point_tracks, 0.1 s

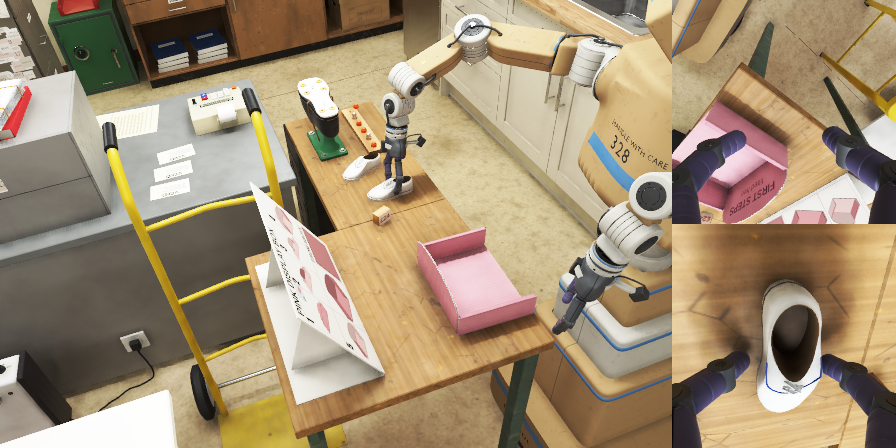R 160 -113 1599, -2 87 50, 22 49 -84, 54, tips 0 -35 146, 0 35 147. L 418 162 1033, -13 65 74, -47 62 -63, 60, tips 0 39 146, 0 -38 147. Base. Camera 1026, -10 -74 -67
0: (394.4, 143.9, 1.540)
1: (387.5, 177.9, 1.630)
2: (395.5, 189.1, 1.568)
3: (0.000, -0.035, 0.146)
4: (0.000, 0.035, 0.147)
10: (593.6, 272.7, 0.943)
11: (557.8, 327.2, 1.007)
12: (567.2, 295.9, 1.058)
13: (0.000, 0.039, 0.146)
14: (0.000, -0.038, 0.147)
base: (0.000, 0.000, 0.000)

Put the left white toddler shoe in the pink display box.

0: (394.3, 144.1, 1.539)
1: (388.2, 179.4, 1.622)
2: (394.3, 187.8, 1.576)
3: (0.000, -0.027, 0.146)
4: (0.000, 0.027, 0.147)
10: (593.8, 272.7, 0.943)
11: (557.8, 327.2, 1.007)
12: (567.3, 295.7, 1.058)
